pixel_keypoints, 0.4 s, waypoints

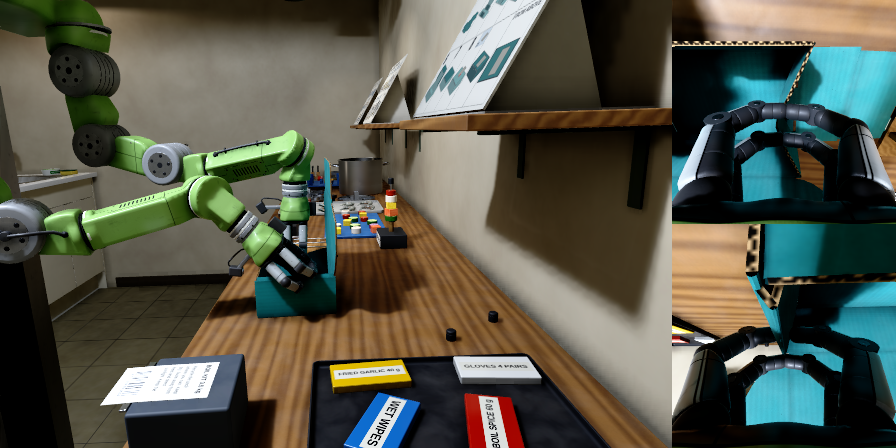R -49 110 868, 75 63 18, -7 -21 98, 8, tips 19 -11 129, 18 13 127, -18 5 132, -18 -4 132. L -96 80 1070, 0 98 21, -5 -21 98, 0, tips 18 7 127, 18 -4 128, -18 -6 128, -18 5 128. Base. Camera 361, -3 -98 -21

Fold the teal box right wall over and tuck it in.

R431538505475603511475598502t499513492i500484491m500474480r500526480 L458487507457557507457562507t500489494i500520487m500521486r500479486 B500500501
